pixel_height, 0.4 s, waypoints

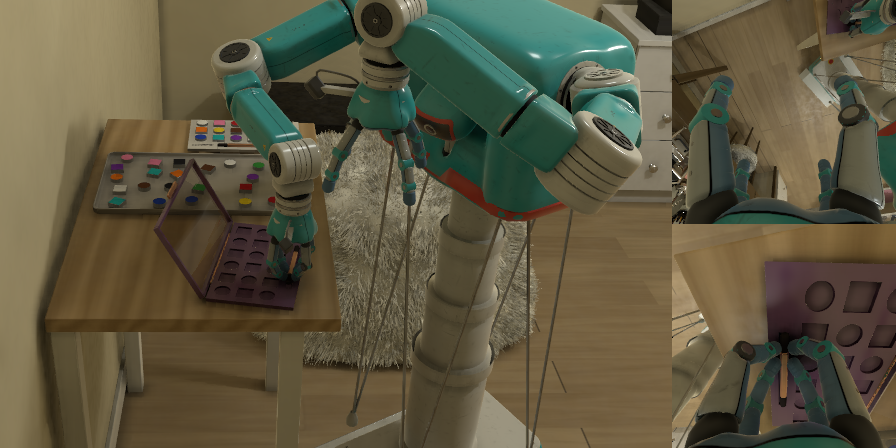R -24 890 1300, 0 100 -1, -65 1 76, 14, tips 0 -13 123, 15 0 122, 0 14 123, -13 0 122. L 86 552 1045, 0 100 0, -54 0 84, 126, tips 0 73 123, 73 0 123, 0 -73 123, -73 0 123. Base. Camera 911, 3 52 85, 100 -6 0

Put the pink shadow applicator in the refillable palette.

R292271021495500501487t500503498i496500498m500496498r503500498 L375171359 B499500500
